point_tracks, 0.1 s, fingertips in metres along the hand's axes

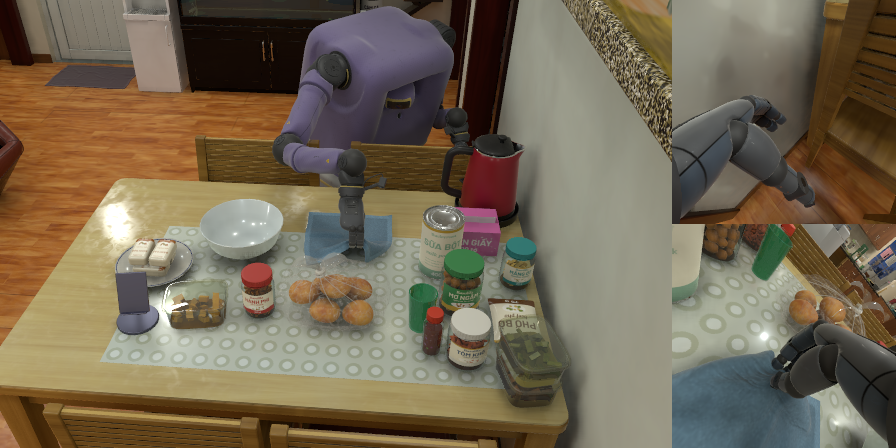R 52 46 1603, -1 78 63, -5 63 -78, 0, tips 16 29 106, 26 44 107, 7 44 107. L 418 -163 2150, -41 89 21, -84 -46 29, 83, tips 17 11 104, 26 -92 107, 7 -92 107. Camera 1794, 0 -81 -59
0: (356.7, 203.7, 1.528)
1: (355.3, 238.6, 1.611)
2: (355.1, 243.7, 1.596)
3 thumb: (0.016, 0.029, 0.106)
4 index: (0.026, 0.044, 0.107)
5 middle: (0.007, 0.044, 0.107)
10: (473.1, 143.2, 2.125)
11: (443.7, 168.8, 2.164)
12: (470.7, 181.8, 2.135)
13 thumb: (0.017, 0.011, 0.104)
14 index: (0.026, -0.092, 0.107)
15 middle: (0.007, -0.092, 0.107)

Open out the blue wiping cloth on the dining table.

0: (356.8, 199.0, 1.523)
1: (355.4, 234.2, 1.606)
2: (355.2, 239.3, 1.591)
3 thumb: (0.020, 0.060, 0.092)
4 index: (0.026, 0.025, 0.095)
5 middle: (0.007, 0.034, 0.101)
10: (473.1, 143.2, 2.125)
11: (443.7, 168.9, 2.165)
12: (470.7, 181.9, 2.135)
